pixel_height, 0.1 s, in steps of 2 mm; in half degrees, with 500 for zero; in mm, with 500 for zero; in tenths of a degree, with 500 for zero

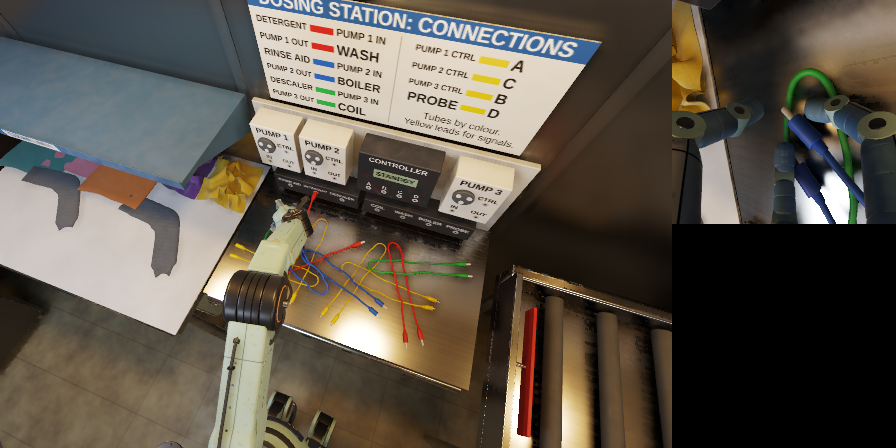R -219 982 576, -37 74 56, 26 66 -70, 39, tips 0 -27 147, 23 13 147, -24 15 147. Base. Camera 1909, -2 88 48, 100 2 0

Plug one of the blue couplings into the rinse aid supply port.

R281215465502499498490t500505500i496497500m504497500 B500500500
